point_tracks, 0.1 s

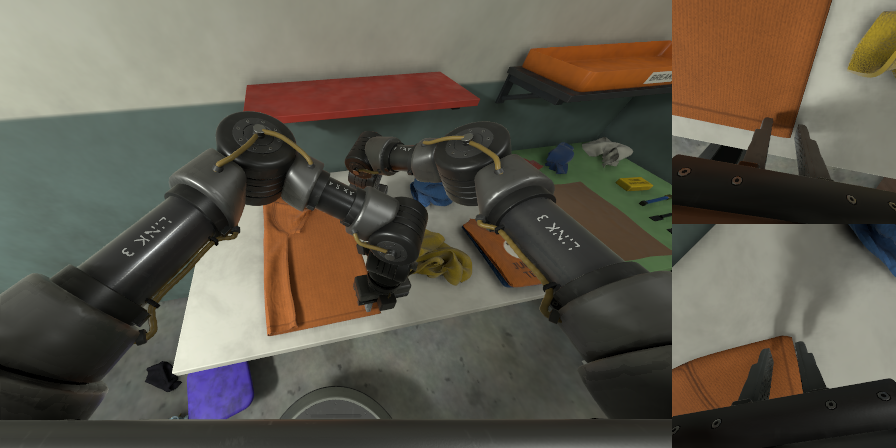R 114 -77 819, 18 24 95, 93 27 -24, 28. L 97 197 586, 0 66 75, 98 -15 14, 28. Base. Head 0 49. Camera 1393, 0 -66 -75
0: (366.6, 186.8, 0.704)
1: (361.6, 198.7, 0.825)
2: (375.1, 202.2, 0.813)
10: (382.0, 280.1, 0.495)
11: (383.9, 301.8, 0.589)
12: (365.2, 305.6, 0.582)
base: (0.000, 0.000, 0.000)
head: (-0.002, 0.850)

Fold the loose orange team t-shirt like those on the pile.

0: (366.4, 189.4, 0.709)
1: (361.4, 200.7, 0.830)
2: (374.9, 204.3, 0.818)
10: (381.3, 282.3, 0.501)
11: (383.5, 303.3, 0.595)
12: (364.9, 307.2, 0.589)
